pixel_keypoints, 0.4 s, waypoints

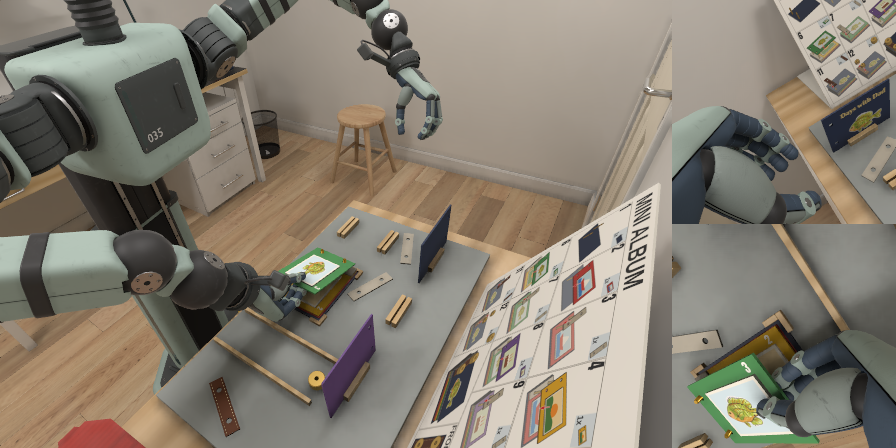R -59 94 625, 55 -36 75, 1 91 42, 1, tips 13 33 105, 18 46 105, 3 45 105, -10 45 102. L 147 -180 737, -17 93 31, -82 -31 48, 30, tips 13 -18 104, 18 -60 105, 3 -60 105, -11 -61 102. Base. Camera 534, -8 -77 -63

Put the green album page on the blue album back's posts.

R413648503464581505465594501t499510496i499494498m500497498r499499500 L589262500562357502587364498t500500500i500501500m500499500r500501500 B500500500
